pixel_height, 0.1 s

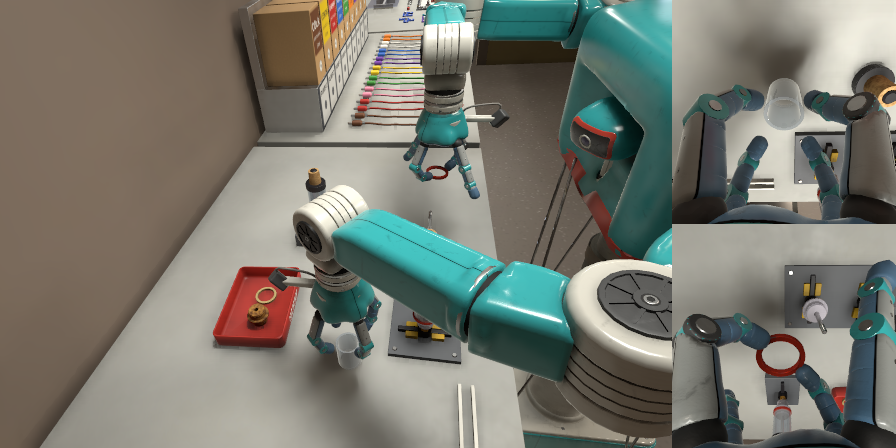R 142 400 612, 0 100 1, -84 1 -55, 34, tips 0 -24 111, 82 0 119, 0 23 110, -82 0 119. L -34 501 359, 0 100 0, -53 0 85, 47, tips 0 31 123, 30 0 123, 0 -30 123, -32 0 124. Base. Camera 564, -6 63 78, 99 10 0

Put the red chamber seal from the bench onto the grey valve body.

R434184161500500500485t500502498i504500497m500496498r496500497 L346334063500500500501t500500500i500500500m500501500r500500500 B500500500
